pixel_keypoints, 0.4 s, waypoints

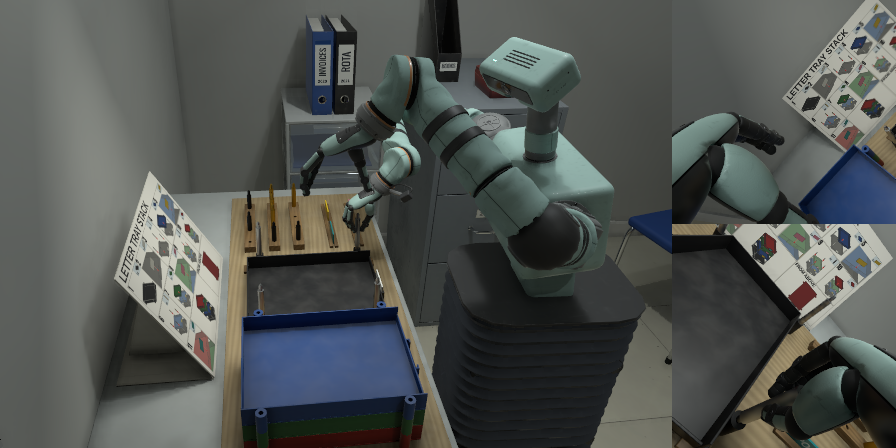R 57 10 1453, -4 85 53, -99 3 -13, 6, tips 13 31 104, 17 49 105, 4 50 105. L 2 -60 932, -3 85 53, 100 -1 7, 81, tips 13 10 103, 18 -89 104, 3 -90 105. Base. Camera 888, 3 -85 -53

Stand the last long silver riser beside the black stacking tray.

R524445502524507502517508503t501506498i500495498m500498499 L503339500 B500500500
